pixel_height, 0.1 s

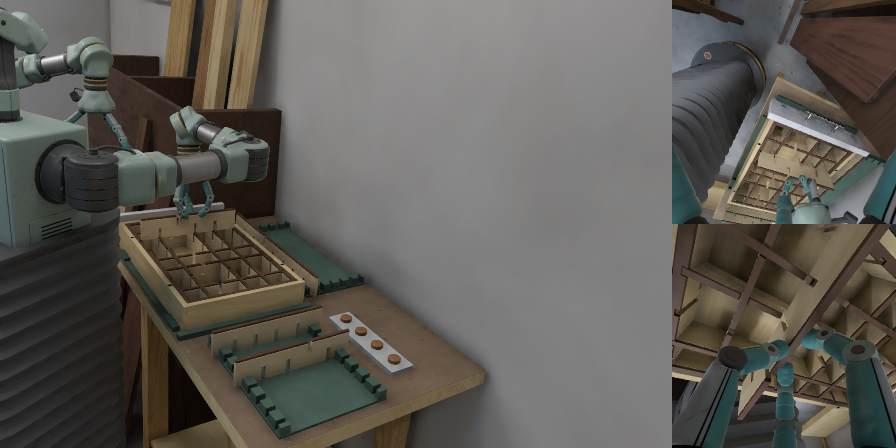R -333 587 1475, 9 99 -13, 55 -16 -82, 21, tips 0 -3 144, 22 14 147, -22 14 147. L -616 451 1578, 1 100 0, 0 0 100, 142, tips 0 109 127, 95 -55 129, -95 -55 129. Base. Camera 715, 4 37 93, 99 -11 0

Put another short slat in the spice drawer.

R190211127500500500498t500516490i498486496m502486497 L098142264t500500500i501499499m499499499 B500500500
